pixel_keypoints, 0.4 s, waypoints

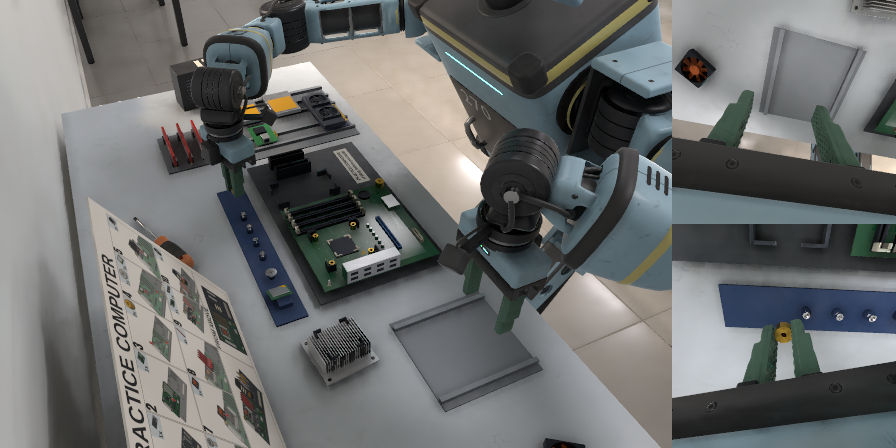R -194 -71 1087, 2 75 66, 63 50 -59, 16. L 193 102 722, 1 75 66, -40 -60 69, 60. Base. Camera 732, -2 -75 -66

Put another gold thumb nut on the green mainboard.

R439405384438486389452494397 L666515500 B500500500
